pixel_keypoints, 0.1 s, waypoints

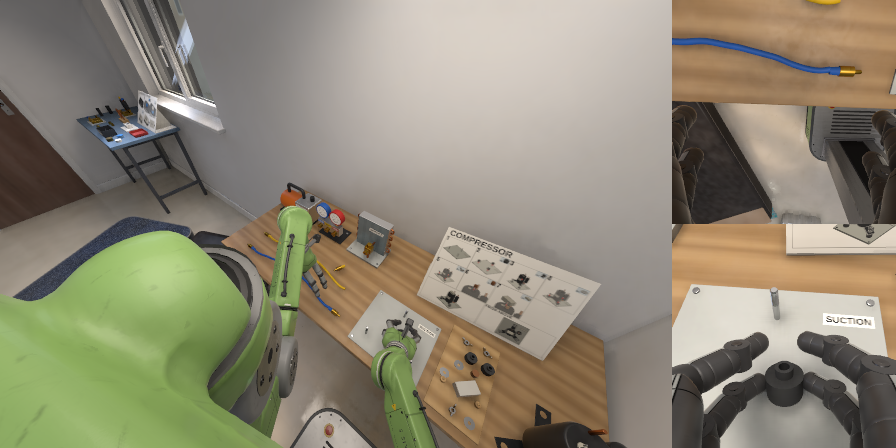R 222 357 749, 37 6 93, 85 37 -37, 21, tips 19 -19 146, 18 18 146, -18 22 148, -18 -21 147. L -106 177 745, 0 72 69, 79 42 -44, 126, tips 18 74 147, 18 -74 147, -18 -74 147, -18 74 147. Base. Camera 825, 0 -72 -69

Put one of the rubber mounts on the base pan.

R554698525556649507571661502t500499500i500500500m500489496r500511497 L463544500 B500500500
